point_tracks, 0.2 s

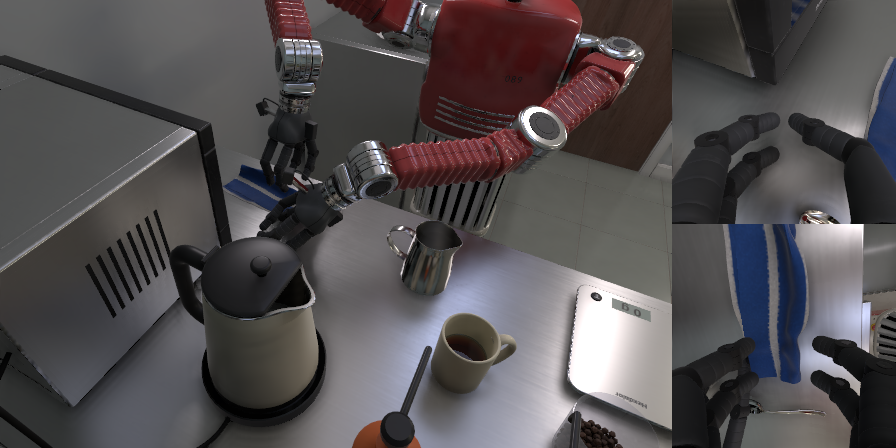R -99 -98 900, -14 81 57, 55 -42 72, 51, tips 18 -33 147, 18 34 146, -18 34 146, -18 -33 147. L -121 21 813, -76 46 46, 5 -67 74, 7, tips 18 11 146, 18 -12 146, -18 -12 147, -18 72 148. Camera 609, 4 -72 -69
0: (292.0, 121.2, 0.831)
1: (276.2, 181.8, 0.874)
2: (297.8, 170.1, 0.925)
3: (0.018, -0.033, 0.147)
4: (0.018, 0.034, 0.146)
5: (-0.018, 0.034, 0.146)
6: (-0.018, -0.033, 0.147)
10: (318.0, 203.5, 0.757)
11: (271.7, 229.2, 0.823)
12: (269.3, 239.0, 0.803)
13: (0.018, 0.011, 0.146)
14: (0.018, -0.012, 0.146)
15: (-0.018, -0.012, 0.147)
16: (-0.018, 0.072, 0.148)

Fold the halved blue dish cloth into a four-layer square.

0: (289.6, 114.8, 0.824)
1: (273.9, 176.1, 0.867)
2: (295.6, 164.7, 0.918)
4: (0.018, 0.033, 0.146)
5: (-0.018, 0.033, 0.146)
6: (-0.018, -0.034, 0.147)
10: (317.5, 204.7, 0.759)
11: (271.3, 231.0, 0.824)
12: (269.0, 240.6, 0.804)
16: (-0.018, 0.066, 0.150)
